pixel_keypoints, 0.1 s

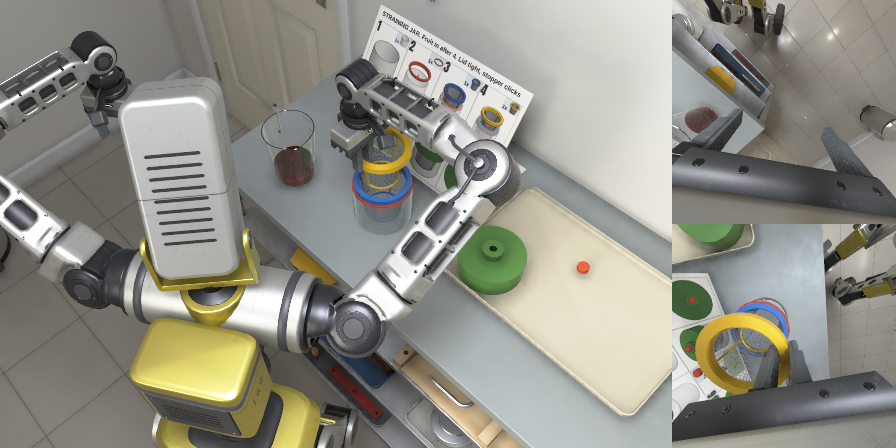R 51 -121 1329, 7 58 81, -71 60 -37, 15. L -405 -175 1358, 7 58 81, -97 -16 20, 110. Base. Camera 1229, -7 -58 -81

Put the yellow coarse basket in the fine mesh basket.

R523351513531408511521421513 B500500500
